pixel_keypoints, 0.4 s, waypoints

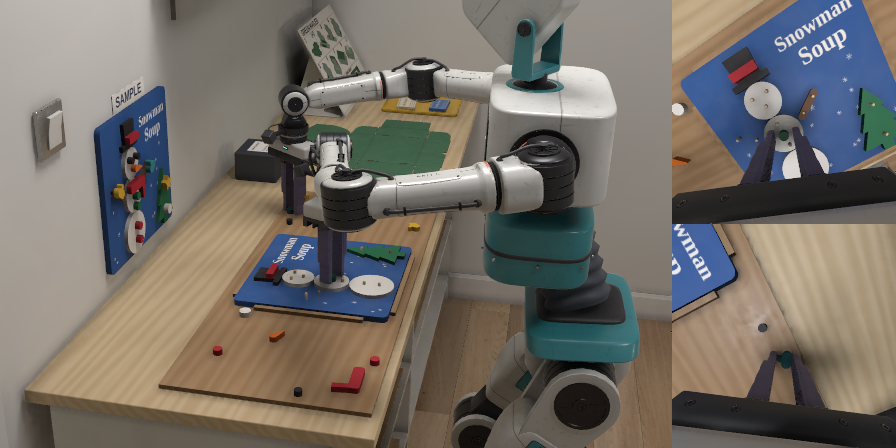R -99 -40 2276, -1 92 40, -68 -30 66, 27. L -8 97 1913, -1 92 40, 57 -32 75, 31. Base. Camera 1701, 1 -92 -40

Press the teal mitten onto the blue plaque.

R457401500463476501452469499 L496488500502565500488579500 B501500500
